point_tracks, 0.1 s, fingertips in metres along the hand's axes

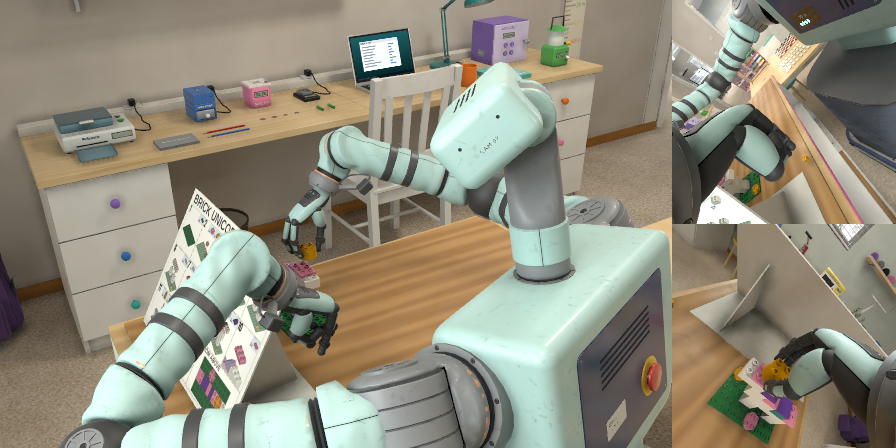R -55 48 1271, 6 91 40, -88 24 -41, 26, tips 14 18 105, 20 57 106, 6 57 106. L -23 178 956, 6 89 46, -84 30 -46, 0, tips 18 -37 67, 15 -40 105, 5 -37 63. Base. Camera 797, -4 -89 -45
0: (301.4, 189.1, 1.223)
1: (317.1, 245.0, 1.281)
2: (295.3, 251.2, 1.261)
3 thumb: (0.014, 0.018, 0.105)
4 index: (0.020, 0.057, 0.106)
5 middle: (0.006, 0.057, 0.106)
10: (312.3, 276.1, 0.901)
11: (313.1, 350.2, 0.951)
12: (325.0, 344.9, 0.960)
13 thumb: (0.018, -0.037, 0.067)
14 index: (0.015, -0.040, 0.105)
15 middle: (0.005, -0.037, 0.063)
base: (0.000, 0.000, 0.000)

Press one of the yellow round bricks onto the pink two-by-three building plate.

0: (296.5, 193.3, 1.220)
1: (308.5, 250.1, 1.276)
2: (293.4, 254.3, 1.262)
3 thumb: (0.015, 0.026, 0.103)
4 index: (0.019, 0.052, 0.104)
5 middle: (0.005, 0.055, 0.104)
13 thumb: (0.018, -0.038, 0.067)
